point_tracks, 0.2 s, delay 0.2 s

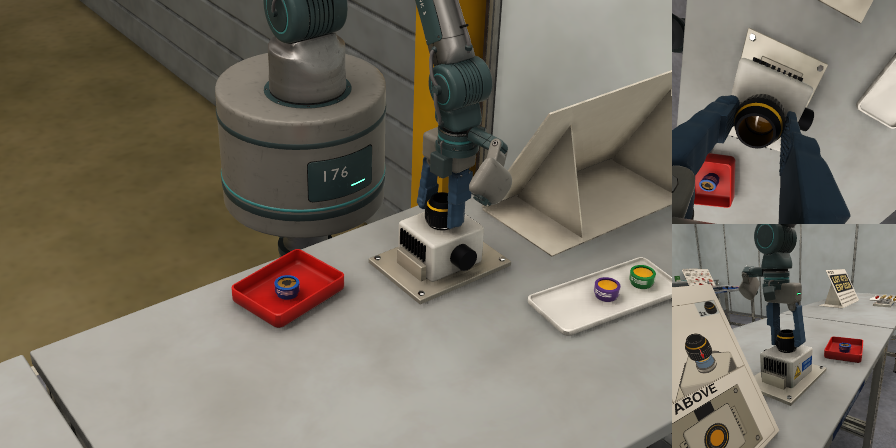R 197 -10 1809, 2 84 55, 63 42 -66, 55. Base. Camera 1082, -1 -84 -54
0: (455.6, 154.5, 1.743)
1: (437.2, 207.8, 1.833)
2: (468.2, 226.1, 1.784)
base: (0.000, 0.000, 0.000)

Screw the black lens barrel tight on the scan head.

0: (450.6, 156.3, 1.741)
1: (438.7, 209.7, 1.831)
2: (456.4, 228.7, 1.780)
